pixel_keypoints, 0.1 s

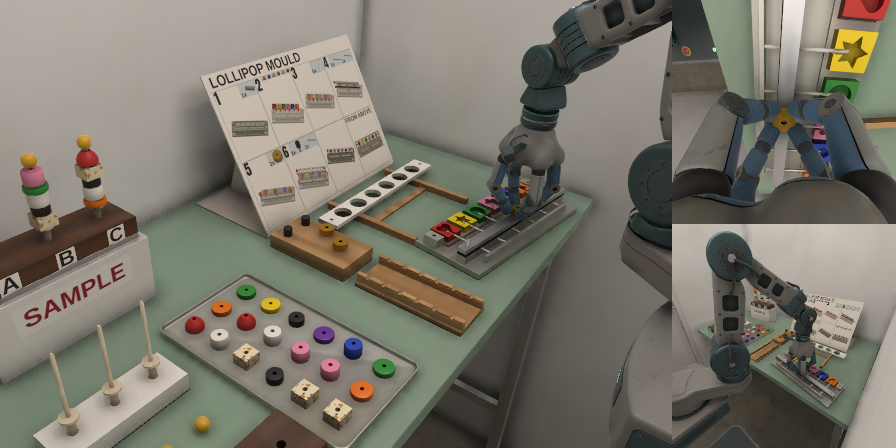R 335 -33 1089, -4 85 52, -6 -52 85, 20, tips 0 -19 157, 19 0 158, 0 20 157, -20 0 158. Base. Camera 1434, 4 -85 -52

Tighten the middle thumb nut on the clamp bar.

R695382499681476505681467493t500508496i487499494m499488494r513499494 B500500500
